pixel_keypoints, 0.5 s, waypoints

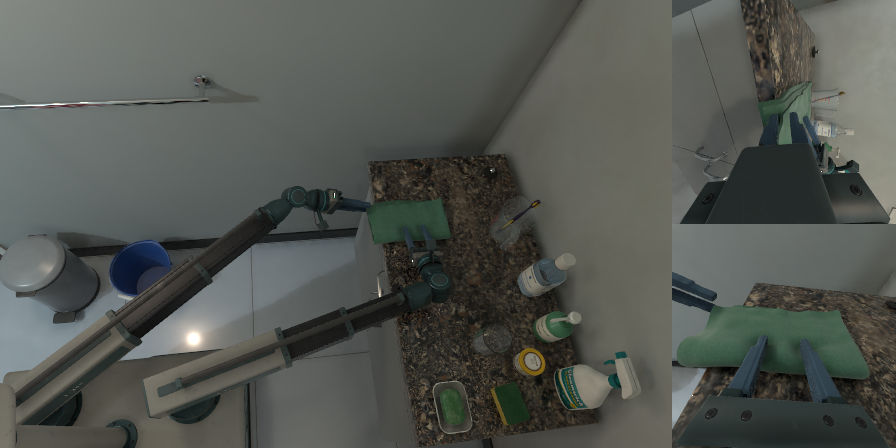R 246 17 1329, -13 -65 75, 99 -7 11, 47. L 91 -54 1345, 89 10 44, 44 -44 -79, 16. Camera 2075, 7 -44 -90

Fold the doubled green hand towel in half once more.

R588547500568508500585506500 L489465498524468500521474494
